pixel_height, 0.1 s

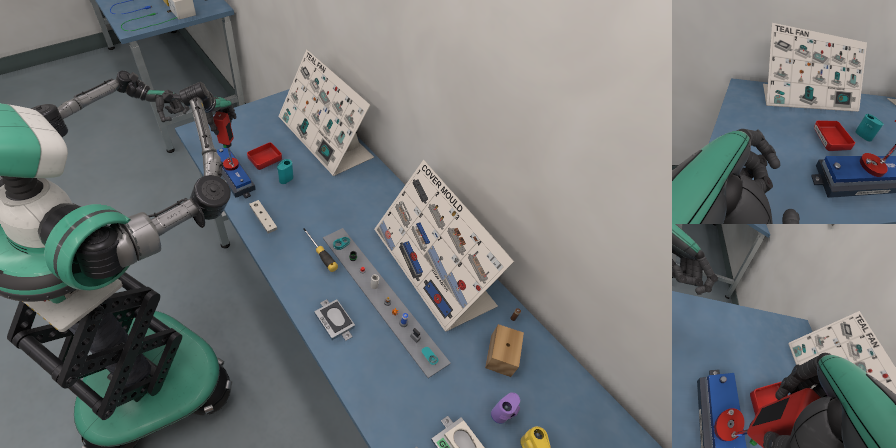R -378 993 1231, 6 100 -2, 21 0 98, 35, tips 15 20 124, 21 70 125, 4 71 125, -12 70 121, -27 88 110. L -574 1096 1400, 48 68 -56, -76 0 -65, 30, tips 16 -16 107, 16 -78 108, 6 -43 74, -10 -40 66, -22 -39 59. Base. Camera 1237, 1 77 63, 100 -1 0

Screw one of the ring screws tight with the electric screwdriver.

R218125244500500500485t501531490i498482494m500490496r501497499l500501500 L178117142500500500501t500500500i500500500m500500500r500500499l500500500 B500500500
